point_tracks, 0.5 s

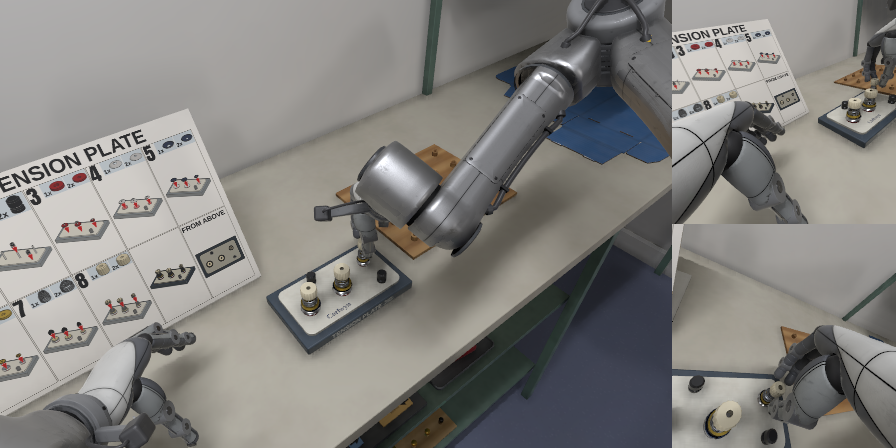R 47 26 734, 2 72 70, -9 -69 72, 28, tips 15 28 134, 26 73 136, 7 73 135, -11 43 70. L -186 201 564, 41 46 79, 32 74 -60, 104, tips 9 10 133, 25 -112 135, 6 -113 135, -11 -113 131. Base. Camera 601, -4 -73 -68
0: (365.8, 181.6, 0.650)
1: (366.1, 250.2, 0.716)
2: (362.1, 228.9, 0.751)
3: (0.015, 0.028, 0.134)
4: (0.026, 0.073, 0.136)
5: (0.007, 0.073, 0.135)
6: (-0.011, 0.043, 0.070)
10: (109.3, 362.7, 0.470)
11: (192.9, 433.9, 0.527)
12: (180.9, 339.5, 0.601)
13: (0.009, 0.010, 0.133)
14: (0.025, -0.112, 0.135)
15: (0.006, -0.113, 0.135)
16: (-0.011, -0.113, 0.131)
base: (0.000, 0.000, 0.000)

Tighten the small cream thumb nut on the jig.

0: (362.1, 181.8, 0.653)
1: (368.7, 250.0, 0.718)
2: (355.7, 230.9, 0.751)
6: (-0.011, 0.043, 0.071)
